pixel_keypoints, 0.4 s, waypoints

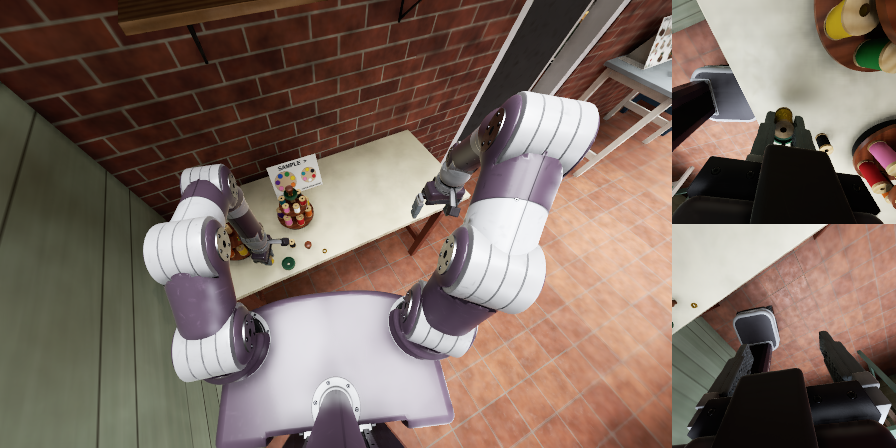R 296 -38 734, 0 51 86, 100 -8 5, 94. L -263 137 924, 0 50 87, 5 -87 50, 25. Base. Camera 1745, 0 -51 -86

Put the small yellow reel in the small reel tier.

R608443500 L396482453410502455407514461 B500500500
